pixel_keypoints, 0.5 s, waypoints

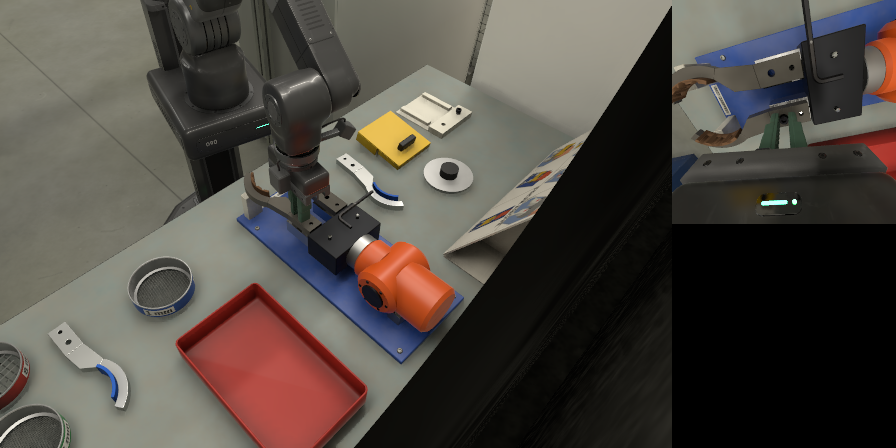R -62 -23 842, -2 65 76, 59 62 -52, 12. Base. Camera 723, 2 -65 -76

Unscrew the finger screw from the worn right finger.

R461401500456478489472477512
